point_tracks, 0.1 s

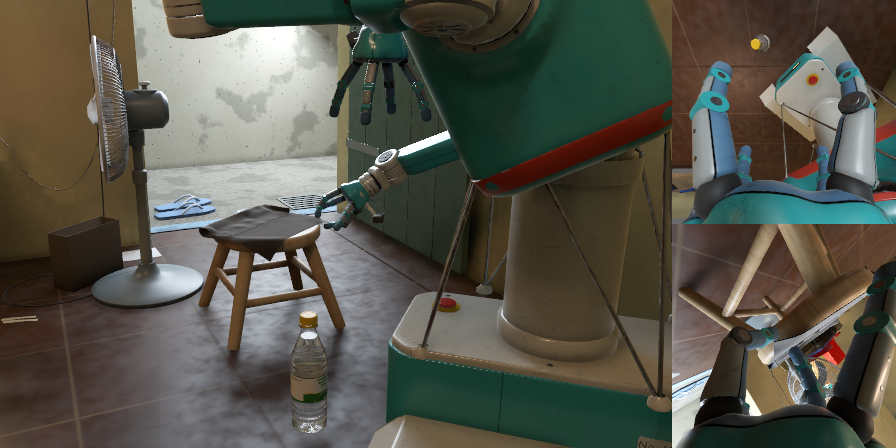R -30 -11 1556, -80 61 -2, -56 -74 -37, 21, tips 0 -17 123, 96 0 109, 0 17 124, -93 0 111. L 67 -172 966, 0 96 28, 33 -27 91, 126, tips 0 73 123, 73 0 123, 0 -73 123, -73 0 123. Camera 670, 1 -96 -28
0: (361.4, 189.2, 1.558)
1: (327.5, 224.6, 1.563)
2: (318.2, 212.2, 1.548)
3: (0.000, -0.017, 0.123)
4: (0.096, 0.000, 0.109)
5: (0.000, 0.017, 0.124)
6: (-0.093, 0.000, 0.111)
10: (380.1, 29.8, 0.932)
11: (390.2, 106.6, 1.032)
12: (364.6, 116.6, 0.900)
13: (0.000, 0.073, 0.123)
14: (0.073, 0.000, 0.123)
15: (0.000, -0.073, 0.123)
16: (-0.073, 0.000, 0.123)

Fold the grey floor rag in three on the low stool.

0: (360.9, 188.3, 1.557)
1: (326.0, 222.2, 1.561)
2: (318.8, 212.8, 1.549)
3: (0.000, -0.012, 0.123)
4: (0.097, 0.000, 0.108)
5: (0.000, 0.011, 0.124)
6: (-0.097, 0.000, 0.108)
